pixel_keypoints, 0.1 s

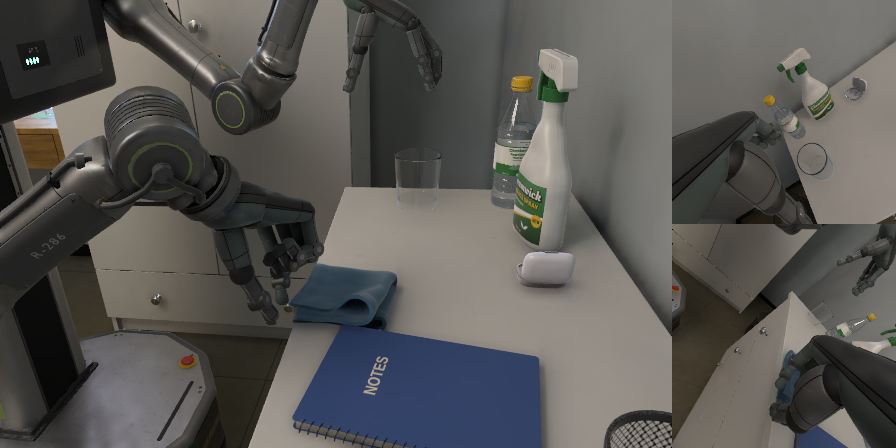R -66 87 609, 27 91 31, 39 -40 83, 12, tips 17 31 148, 25 69 149, 8 52 89, -11 48 78, -26 46 71. L 90 -236 874, 4 91 42, -99 -3 15, 114, tips 18 13 147, 25 -124 148, 5 -124 149, -15 -125 145, -33 -123 122. Camera 364, -4 -91 -42

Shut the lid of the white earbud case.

R416474495443626499454607493t500501500i500500500m500500500r500500500l500500500 L553174500513290500593289500
